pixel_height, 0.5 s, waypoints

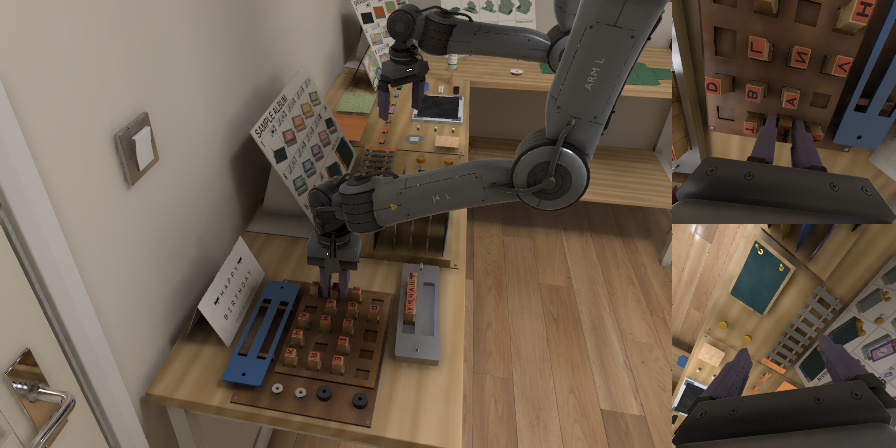R 150 526 1220, 0 100 0, -84 0 -55, 94. L -15 702 760, 0 100 0, -98 0 21, 24. Base. Camera 735, -1 58 81, 100 2 0

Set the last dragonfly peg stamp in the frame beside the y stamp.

R399108210 L334288034500501500476 B500500500
